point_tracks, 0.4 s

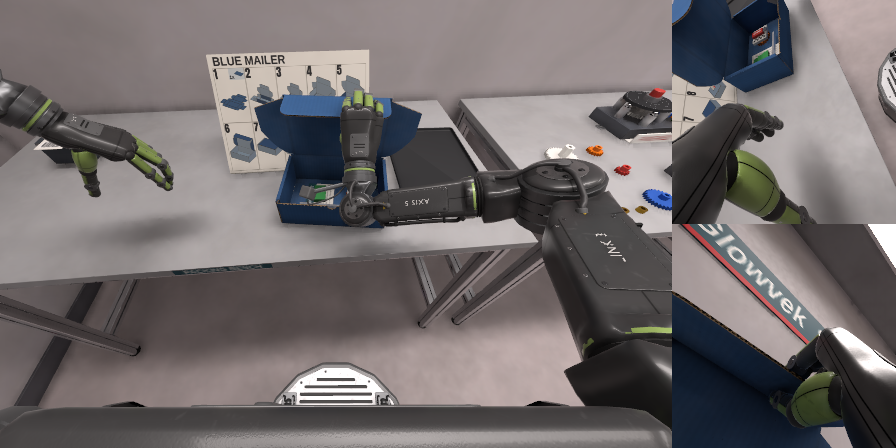R 32 -246 504, 2 -81 59, -3 -59 -81, 0, tips 16 39 124, 22 51 126, 4 52 125, -12 51 122, -28 50 108. L -392 -70 471, -13 64 75, -94 17 -30, 96, tips 15 12 123, 21 -106 124, 4 -106 125, -12 -107 122, -28 -104 102. Base. Head 0 52. Camera 1312, 0 -61 -79
0: (351.2, 138.3, 0.433)
1: (350.2, 107.9, 0.512)
2: (350.4, 98.3, 0.496)
3: (0.016, 0.039, 0.124)
4: (0.022, 0.051, 0.126)
5: (0.004, 0.052, 0.125)
6: (-0.012, 0.051, 0.122)
7: (-0.028, 0.050, 0.108)
10: (92.3, 128.0, 0.380)
11: (93.6, 190.4, 0.453)
12: (165.6, 182.9, 0.488)
13: (0.015, 0.012, 0.123)
14: (0.021, -0.106, 0.124)
15: (0.004, -0.106, 0.125)
16: (-0.012, -0.107, 0.122)
17: (-0.028, -0.104, 0.102)
base: (0.000, 0.000, 0.000)
head: (-0.001, 0.908)

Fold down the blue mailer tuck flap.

0: (351.1, 138.3, 0.433)
1: (350.1, 108.0, 0.512)
2: (350.3, 98.4, 0.496)
3: (0.019, 0.065, 0.112)
4: (0.019, 0.034, 0.118)
5: (0.005, 0.045, 0.122)
6: (-0.011, 0.046, 0.120)
7: (-0.027, 0.049, 0.109)
10: (92.3, 128.1, 0.380)
11: (93.7, 190.4, 0.453)
12: (165.6, 182.9, 0.489)
